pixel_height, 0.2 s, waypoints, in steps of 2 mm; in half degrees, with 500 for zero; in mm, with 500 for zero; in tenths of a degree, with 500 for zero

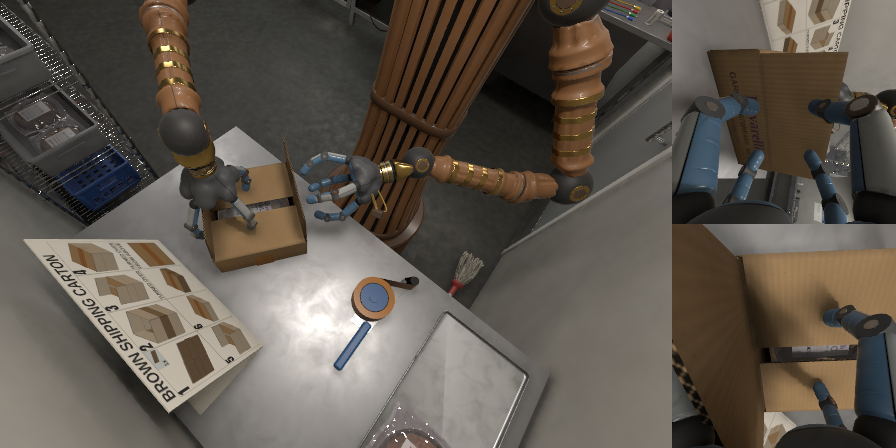R -229 715 386, 1 100 1, 85 0 -52, 148, tips 0 -85 179, 84 0 179, 0 83 179, -85 0 179. L 4 680 429, -94 25 -22, -2 -68 -73, 100, tips 0 60 179, 59 0 179, 0 -60 179, -60 0 179. Base. Camera 1700, 8 89 44, 100 -9 0

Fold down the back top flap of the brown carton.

R224208493500501501502t500499500i501501500m501502500r500501500 L303193510500502500501t500500500i501500500m500500500r500501500 B500500500
